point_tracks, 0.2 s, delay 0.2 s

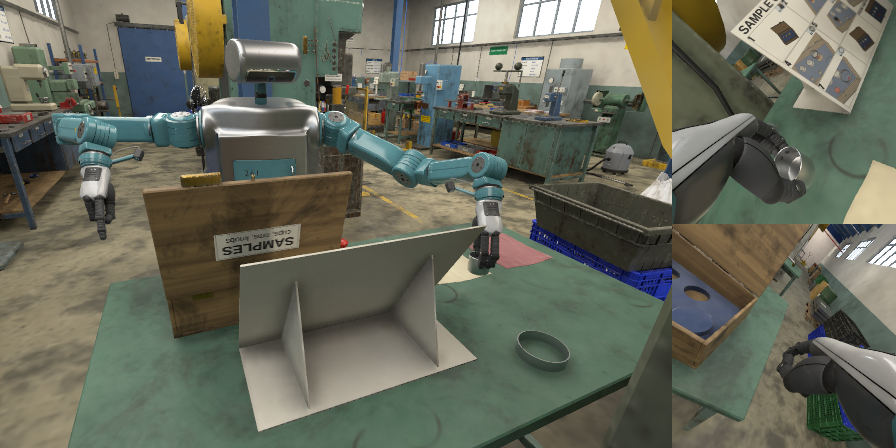R -542 3 853, -2 92 38, 21 38 -90, 0, tips 33 78 95, 29 110 121, 6 40 64. L 346 81 867, -2 93 38, 7 -38 92, 42, tips 15 -16 124, 21 -74 125, 4 -73 125. Base. Camera 502, 2 -92 -38
0: (93.3, 174.9, 0.808)
1: (106.7, 222.9, 0.862)
2: (103.6, 226.1, 0.844)
3: (0.033, 0.078, 0.095)
4: (0.029, 0.110, 0.121)
5: (0.006, 0.040, 0.064)
10: (488.4, 209.9, 0.822)
11: (475.7, 251.1, 0.896)
12: (483.4, 263.1, 0.839)
13: (0.015, -0.016, 0.124)
14: (0.021, -0.074, 0.125)
15: (0.004, -0.073, 0.125)
base: (0.000, 0.000, 0.000)

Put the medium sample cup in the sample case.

0: (93.3, 174.9, 0.808)
1: (106.7, 222.8, 0.863)
2: (103.6, 226.0, 0.845)
4: (0.029, 0.111, 0.121)
5: (0.005, 0.041, 0.064)
10: (455.0, 187.4, 0.838)
11: (446.7, 230.7, 0.906)
12: (448.9, 238.6, 0.862)
13: (0.016, -0.035, 0.121)
14: (0.020, -0.062, 0.122)
15: (0.004, -0.067, 0.123)
